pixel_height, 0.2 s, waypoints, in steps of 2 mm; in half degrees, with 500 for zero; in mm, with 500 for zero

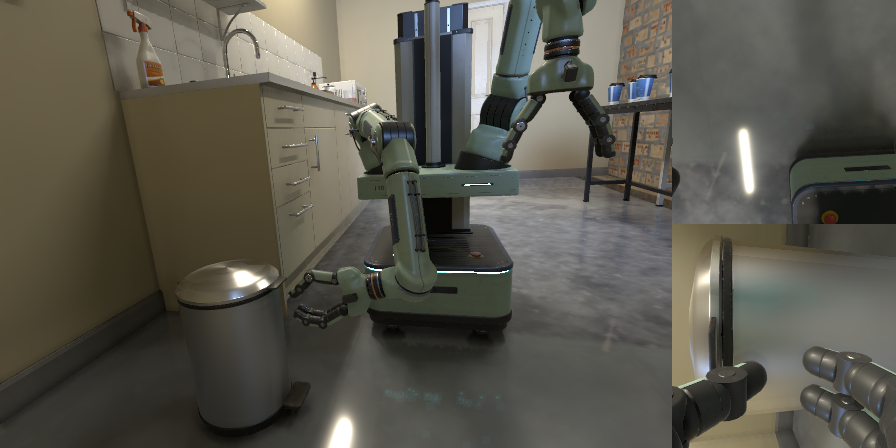R -114 382 797, -94 25 23, 24 97 -6, 24, tips 0 -24 177, 15 23 178, -15 23 179. L 450 63 759, 0 100 0, -97 0 25, 152, tips 0 92 177, 15 -91 178, -15 -91 178. Camera 686, -2 24 97, 100 7 0

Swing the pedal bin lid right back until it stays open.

R297290167503501510501t500501500i500500500m500500500 L554149312
